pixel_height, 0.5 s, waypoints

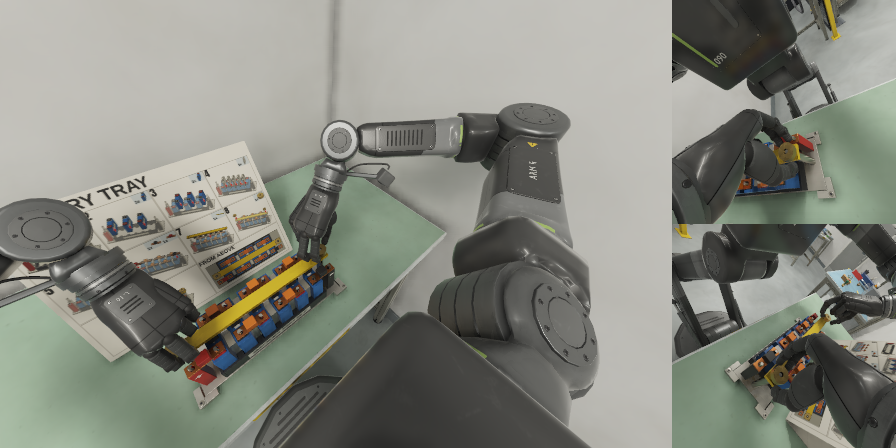R -19 405 292, 0 100 1, -47 0 -88, 32, tips 15 23 124, 25 70 126, 6 71 126, -10 40 61, -21 40 55. L -238 406 95, 0 100 -1, -84 0 54, 32, tips 15 -22 125, 25 -70 126, 6 -69 125, -10 -40 61, -22 -40 55. Base. Head -42 45. Camera 529, 3 74 67, 100 -5 0

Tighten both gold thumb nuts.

R318247124500376499492t500505501i499494500m501493500r500500505l500499505 L173345124501382501487t500491499i499509499m500506499r500500505l500501505 B500500500 E501500
